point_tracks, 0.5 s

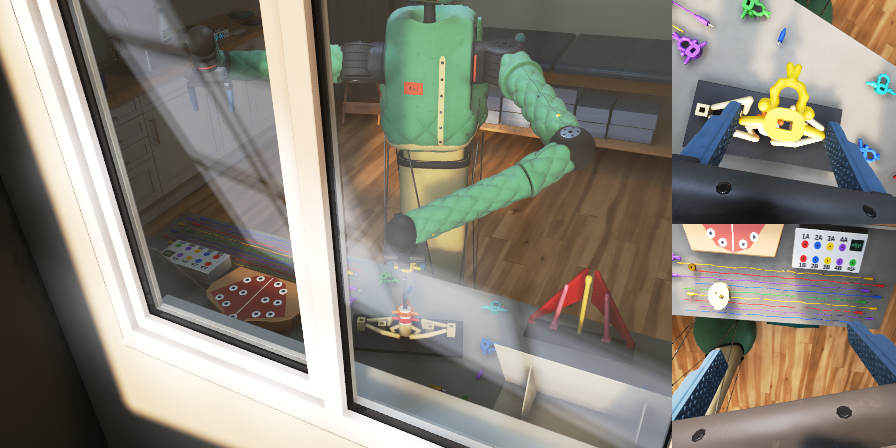R -383 -366 1970, 7 84 53, -97 -6 22, 110. L 200 117 1769, 16 45 88, 98 4 -20, 75. Base. Camera 2097, -7 -85 -53
0: (205.8, 68.7, 1.906)
1: (232.2, 106.4, 1.955)
2: (193.5, 105.8, 1.984)
10: (403.3, 246.6, 1.664)
11: (423.2, 265.4, 1.759)
12: (389.3, 263.6, 1.778)
base: (0.000, 0.000, 0.000)

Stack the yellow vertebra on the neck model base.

0: (205.7, 68.8, 1.906)
1: (232.1, 106.5, 1.955)
2: (193.4, 105.9, 1.984)
10: (400.2, 251.2, 1.665)
11: (418.5, 269.6, 1.761)
12: (388.1, 268.0, 1.778)
